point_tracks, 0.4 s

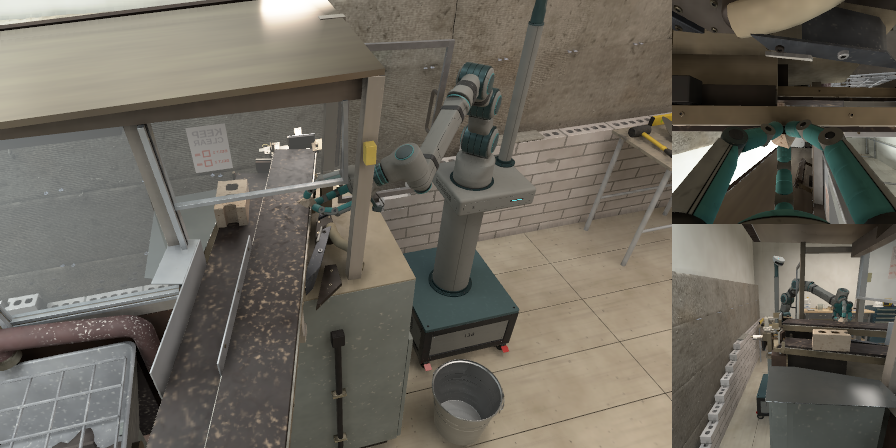R -53 -62 1344, -88 37 29, -23 20 -95, 19, tips 0 -13 179, 11 6 179, -28 17 185. Camera 1965, -2 -78 -62
0: (354.0, 184.6, 1.310)
1: (318.0, 200.1, 1.363)
2: (314.3, 202.3, 1.326)
3: (0.000, -0.013, 0.179)
4: (0.011, 0.006, 0.179)
5: (-0.028, 0.017, 0.185)

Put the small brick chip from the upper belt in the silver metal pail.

0: (354.0, 182.8, 1.306)
1: (317.7, 198.6, 1.357)
2: (314.4, 200.5, 1.324)
3: (0.000, -0.012, 0.179)
4: (0.008, 0.006, 0.177)
5: (-0.026, 0.015, 0.184)
